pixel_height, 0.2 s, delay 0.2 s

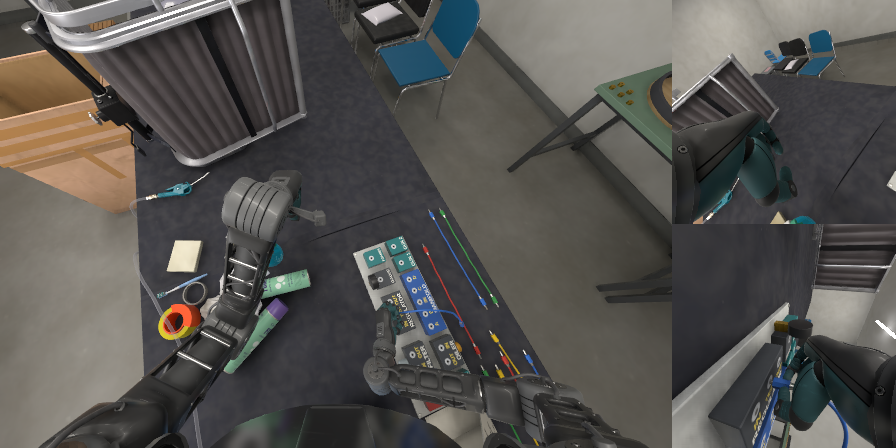R 217 827 -1, 77 53 35, -41 0 91, 2, tips 17 34 106, 18 57 108, 6 45 63, -11 43 56. L -90 476 235, 0 100 0, 0 0 -100, 11, tips 18 -28 106, 18 -65 107, 6 -43 75, -10 -41 66. Base. Head 0 69. Camera 895, 0 93 36, 100 0 0

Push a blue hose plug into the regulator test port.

R397312055499500500498t504518490i503483490m500500500r500500500 L296204419500500500501t500501500i500500500m500500500r500500500 B500500500
